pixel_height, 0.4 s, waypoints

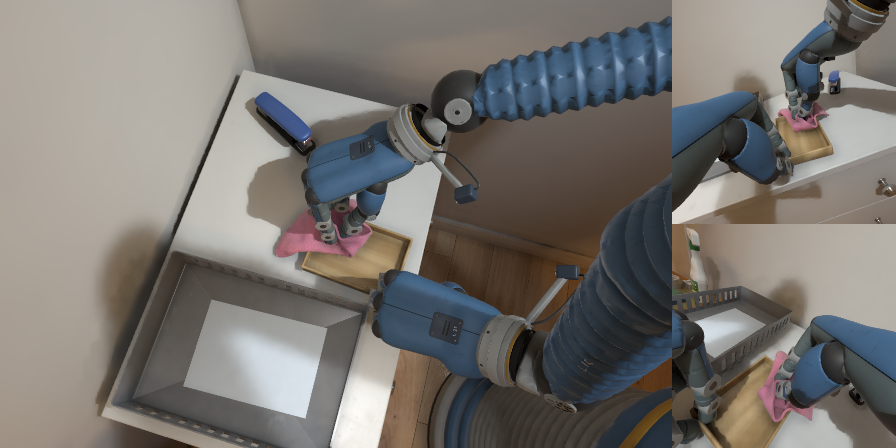R 1 780 244, -10 95 -28, -99 -11 -1, 0, tips 26 61 198, 35 84 201, 11 72 101, -19 69 90. L 105 785 138, -15 95 29, 95 22 -22, 0, tips 26 -61 198, 30 -87 201, 11 -72 103, -19 -68 91. Camera 817, 0 95 31, 100 0 0

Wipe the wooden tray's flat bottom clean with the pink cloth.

R328239033501501501500t503522492i500475490m500499501r500500500 L395289032t501495499i501505498m500501504r500501503
